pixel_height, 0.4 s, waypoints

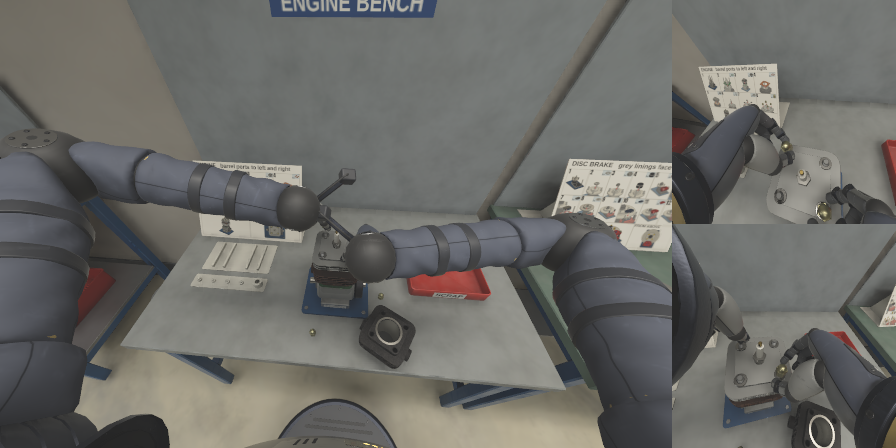R 32 436 330, -34 91 23, 57 0 82, 14, tips 15 26 124, 15 67 125, 7 43 74, -10 40 66, -22 39 59. L -28 410 403, 36 91 20, 47 0 -88, 5, tips 14 -32 124, 16 -59 125, 6 -45 63, -10 -43 56, -22 -42 51. Base. Head 5 46. Camera 704, 0 72 70, 100 0 0

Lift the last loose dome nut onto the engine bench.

R348251269500500500493t500506500i501495500m500500499r500500499l501500500 L324222295500500500495t502487496i502512495m500500500r501501501l500500500 B500500499
